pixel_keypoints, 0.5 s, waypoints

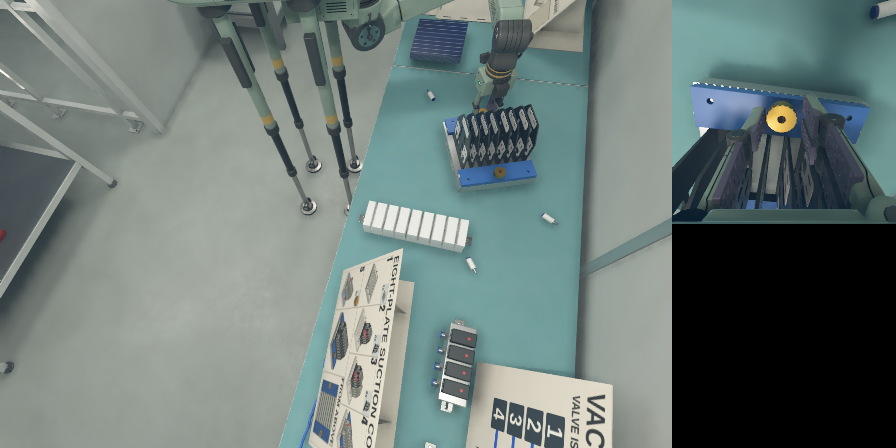R 429 -330 1026, 13 39 91, 97 -24 -4, 37. Base. Camera 947, -13 -38 -91

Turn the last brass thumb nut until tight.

R658276489640333484652315497 B500500500
